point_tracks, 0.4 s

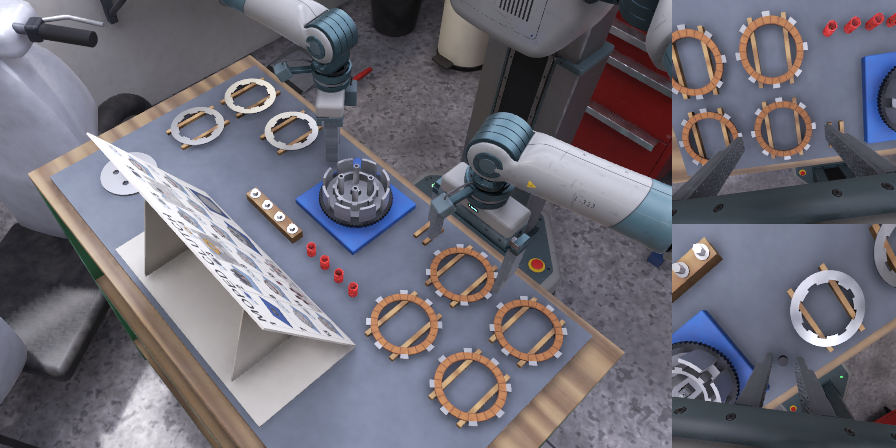R -6 -152 1199, 1 59 81, 6 -81 59, 36. L 213 53 995, 1 59 81, -67 -60 44, 128. Camera 909, -1 -59 -81
0: (331.0, 99.8, 1.103)
1: (331.0, 156.2, 1.183)
2: (332.8, 135.5, 1.216)
10: (479.2, 211.2, 0.898)
11: (432.2, 228.4, 1.028)
12: (501.2, 284.9, 0.962)

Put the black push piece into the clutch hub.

0: (330.8, 102.6, 1.108)
1: (331.5, 151.9, 1.199)
2: (332.1, 144.4, 1.211)
10: (479.3, 211.1, 0.898)
11: (432.3, 228.4, 1.028)
12: (501.4, 284.8, 0.962)
